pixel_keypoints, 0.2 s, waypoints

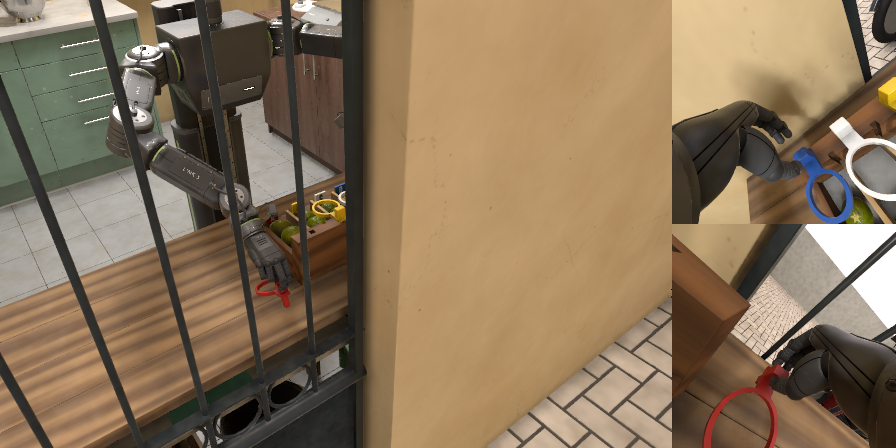R -118 128 1168, 20 91 36, 56 19 -81, 9, tips 13 28 104, 20 49 105, 5 50 105, -8 36 47, -18 34 43. L 119 -110 1290, 3 82 57, -59 -45 67, 32, tips 13 -17 104, 20 -61 105, 5 -61 105, -8 -34 55, -18 -33 50. Base. Camera 841, -3 -82 -57

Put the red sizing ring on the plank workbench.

R432519507443592503448596509t501514495i499493497m500493497r500500501l500500500 L550360500t500500500i500500500m500501500r500500500l500500500 B500500500
